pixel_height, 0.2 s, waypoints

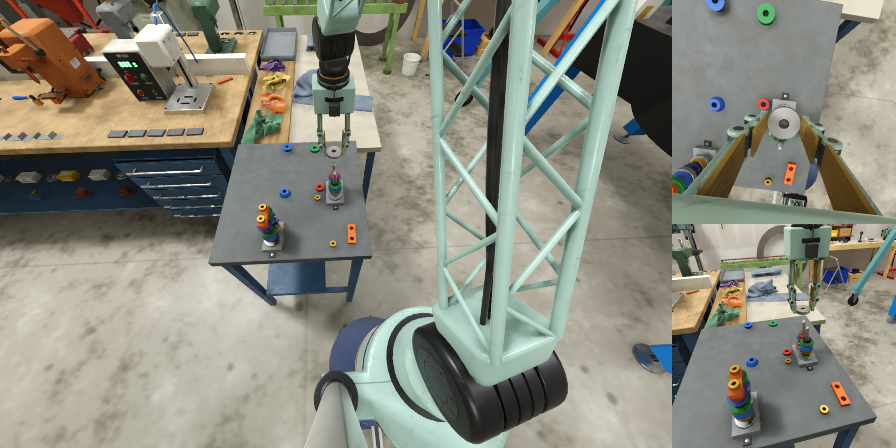R -8 569 669, 0 100 2, 100 0 5, 57. Camera 793, 0 86 51, 100 0 0

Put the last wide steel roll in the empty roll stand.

R333152217498500500491
